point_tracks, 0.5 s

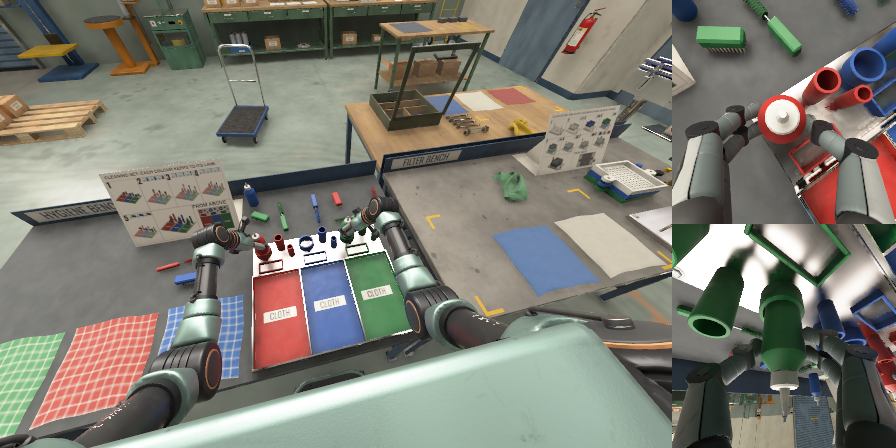R 48 11 885, -41 25 88, -64 61 -47, 41, tips 0 -31 145, 12 27 146, -12 27 147. L -291 72 837, 21 14 97, 92 31 -24, 40, tips 0 27 145, 12 -31 146, -12 -29 146. Base. Head -12 52. Camera 793, 0 -61 -79
0: (362.9, 217.6, 0.780)
1: (351.9, 221.2, 0.899)
2: (342.4, 230.6, 0.871)
3: (0.000, -0.031, 0.145)
4: (0.012, 0.027, 0.146)
5: (-0.012, 0.027, 0.147)
10: (236.9, 240.2, 0.721)
11: (264.0, 244.9, 0.830)
12: (250.5, 239.6, 0.845)
13: (0.000, 0.027, 0.145)
14: (0.012, -0.031, 0.146)
15: (-0.012, -0.029, 0.146)
base: (0.000, 0.000, 0.000)
head: (-0.211, 0.906)

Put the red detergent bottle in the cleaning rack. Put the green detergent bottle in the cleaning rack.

0: (362.5, 219.2, 0.787)
1: (350.5, 223.7, 0.903)
2: (343.4, 230.8, 0.882)
3: (0.000, -0.018, 0.142)
4: (0.012, 0.017, 0.144)
5: (-0.012, 0.017, 0.144)
10: (237.9, 242.1, 0.728)
11: (262.9, 245.8, 0.839)
12: (252.9, 241.8, 0.850)
13: (0.000, 0.015, 0.141)
14: (0.012, -0.022, 0.145)
15: (-0.012, -0.018, 0.143)
